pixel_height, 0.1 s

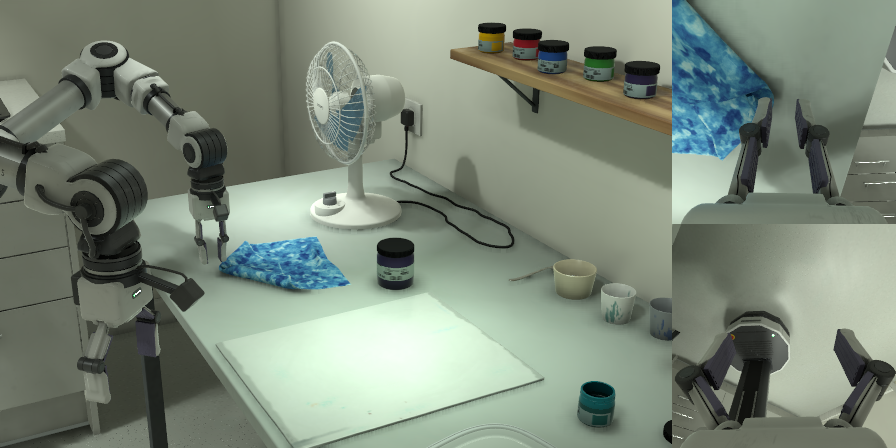R -250 567 954, -1 100 0, -33 -1 -94, 96. L -257 761 1745, 0 100 0, -94 0 -33, 24. Camera 806, -1 37 93, 100 2 0

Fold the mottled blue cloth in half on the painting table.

R124376239500500500500 L220237073500500500508
